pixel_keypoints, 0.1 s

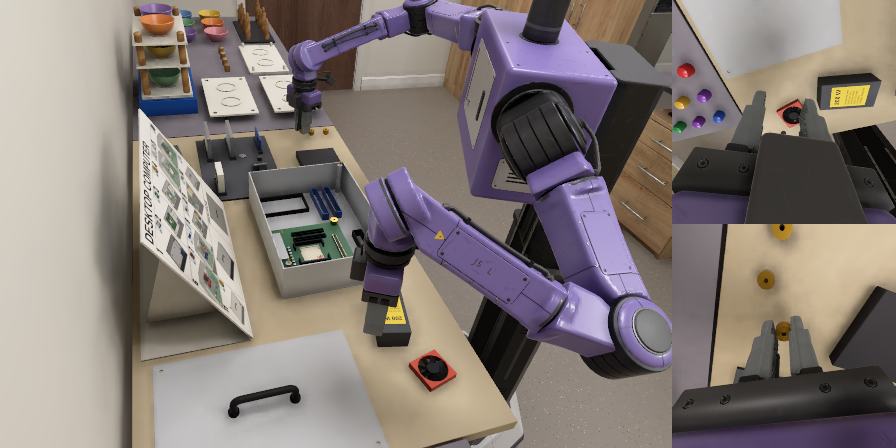R -98 -283 1454, -8 78 63, 73 47 -49, 17. L 60 137 751, -8 78 63, 18 -61 78, 40. Base. Camera 740, 8 -78 -62

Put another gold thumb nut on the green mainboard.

R468289493464347491468350496 L550547499541612500536656500 B500500500
